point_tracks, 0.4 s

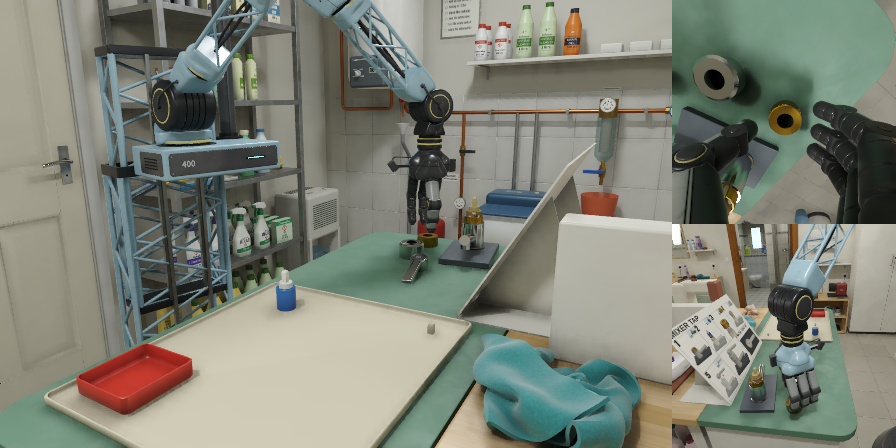R 230 -11 1266, 1 97 22, -2 -22 97, 66, tips 0 -45 176, 30 43 178, 0 44 178, -30 43 178. Camera 1216, -2 -97 -23
0: (427.7, 170.9, 1.239)
1: (429.9, 222.2, 1.224)
2: (423.2, 215.0, 1.308)
3: (0.000, -0.045, 0.176)
4: (0.030, 0.043, 0.178)
5: (0.000, 0.044, 0.178)
6: (-0.030, 0.043, 0.178)

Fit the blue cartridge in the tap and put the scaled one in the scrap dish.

0: (427.8, 170.9, 1.239)
1: (432.6, 225.1, 1.194)
2: (421.0, 212.6, 1.338)
3: (0.000, -0.081, 0.179)
4: (0.030, 0.100, 0.172)
5: (0.000, 0.079, 0.180)
6: (-0.030, 0.103, 0.170)
